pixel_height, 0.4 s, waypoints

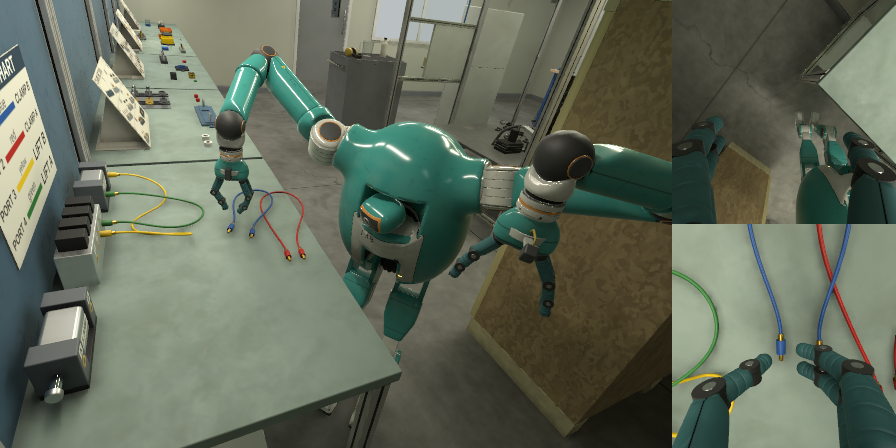R -229 551 915, 0 100 0, 100 0 -1, 26, tips 0 -22 146, 12 21 146, -12 22 147. L 327 386 468, 0 100 0, -90 0 44, 126, tips 0 75 145, 12 -74 147, -12 -74 147. Base. Camera 629, 7 53 84, 99 -12 0

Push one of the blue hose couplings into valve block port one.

R231205077500500500501t500500500i500500500m500500500 L497285244500500500500 B501499501
